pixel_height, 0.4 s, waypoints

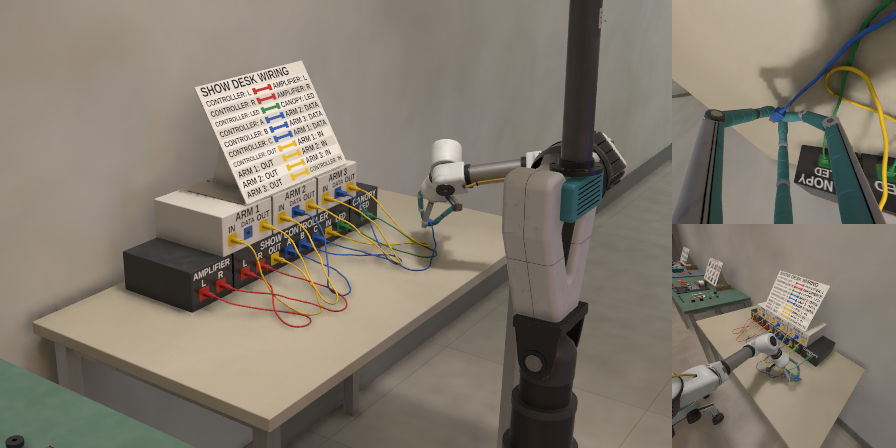R 257 902 2431, -8 81 58, -99 0 -13, 7, tips 0 -21 198, 1 2 198, -6 2 200. Base. Camera 940, 0 35 94, 100 -1 0

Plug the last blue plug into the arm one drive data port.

R419215083500488500519t500518495i477485487m530485484 B500500500
